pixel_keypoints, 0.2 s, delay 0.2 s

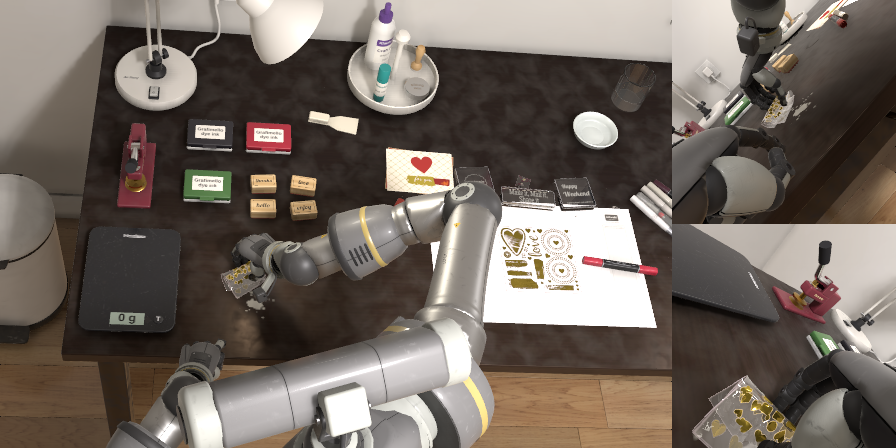R -168 85 1847, -22 46 86, -64 -73 24, 21, tips 13 22 104, 18 57 106, 3 55 105, -11 56 102, -23 57 92. L -219 256 1699, -9 41 91, -16 89 -42, 0, tips 27 -66 79, 24 -92 102, 4 -34 54, -8 -32 50, -18 -32 46. Camera 2360, 12 -56 -82

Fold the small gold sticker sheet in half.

R427538498418582502402548498t500491500i500503500m500505500r500505500l500505500 L372688500t500500500i500500500m500500500r500500500l500501501
